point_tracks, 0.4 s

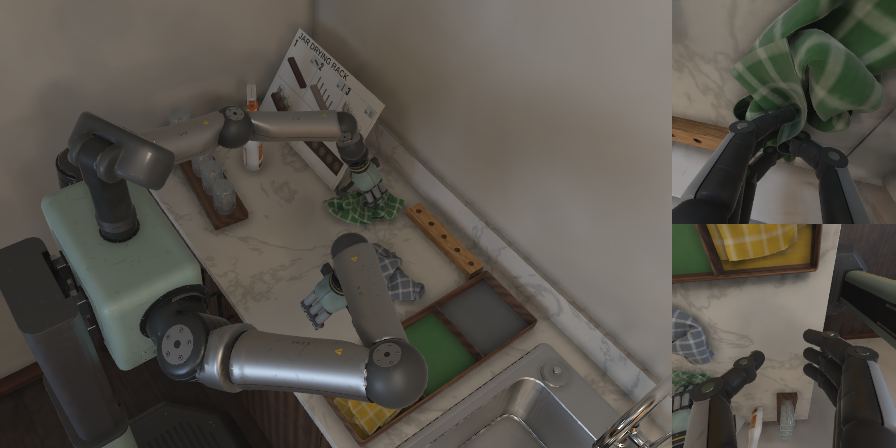R -20 187 1454, -23 46 86, -81 41 -43, 44, tips 0 -32 145, 23 30 147, 0 30 147, -23 30 147. L 108 -75 1880, 30 56 77, -58 -53 61, 0, tips 0 6 145, 23 4 145, 0 -10 148, -23 4 144. Base. Camera 2320, 8 -64 -76
0: (338.6, 287.1, 1.351)
1: (337.7, 300.8, 1.468)
2: (314.2, 314.1, 1.440)
3: (0.000, -0.032, 0.145)
4: (0.023, 0.030, 0.147)
5: (0.000, 0.030, 0.147)
6: (-0.023, 0.030, 0.147)
10: (361.5, 170.9, 1.788)
11: (370.5, 195.2, 1.886)
12: (374.8, 198.7, 1.874)
13: (0.000, 0.006, 0.145)
14: (0.023, 0.004, 0.145)
15: (0.000, -0.010, 0.148)
16: (-0.023, 0.004, 0.144)
base: (0.000, 0.000, 0.000)

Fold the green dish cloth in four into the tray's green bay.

0: (338.7, 287.0, 1.351)
1: (337.7, 300.8, 1.468)
2: (314.3, 314.1, 1.440)
3: (0.000, -0.031, 0.145)
4: (0.023, 0.031, 0.147)
10: (361.0, 171.1, 1.787)
11: (370.1, 195.3, 1.886)
12: (374.4, 198.8, 1.874)
13: (0.000, -0.006, 0.139)
15: (0.000, 0.000, 0.144)
